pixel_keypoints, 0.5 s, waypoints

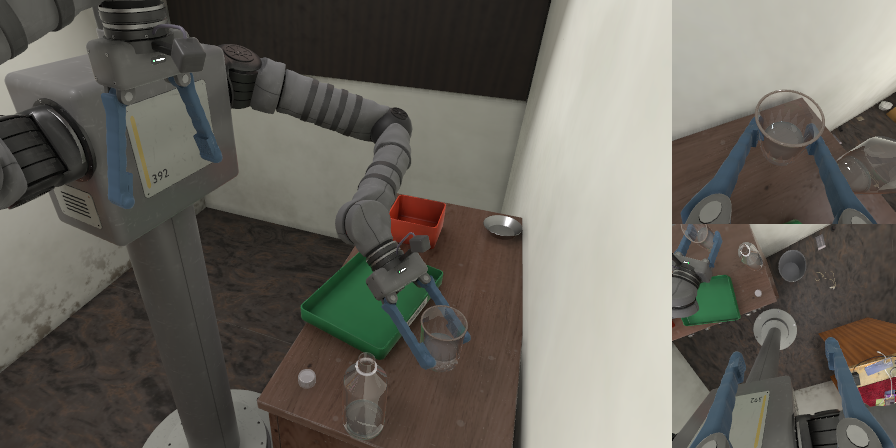R -206 -63 566, 0 83 55, -54 47 -70, 124. L 178 203 756, 52 82 -24, -81 38 -44, 65. Camera 695, 0 -83 -55

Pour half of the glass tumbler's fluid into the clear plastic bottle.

R312277500 L531566459552679487590642451
